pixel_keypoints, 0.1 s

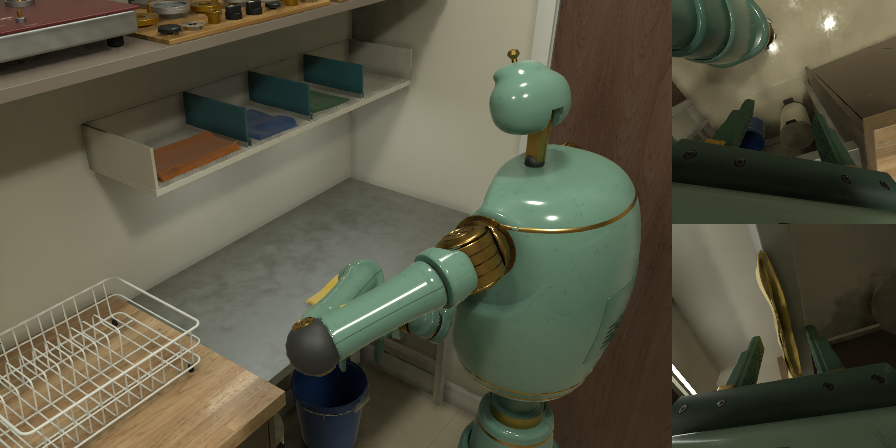R 78 226 1796, -78 -13 62, 15 92 37, 52. L 53 295 1448, 1 88 48, -95 15 -26, 70. Base. Camera 1919, -1 -88 -48

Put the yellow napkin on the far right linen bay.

R564638501525606501529641501 L524634500 B500500500
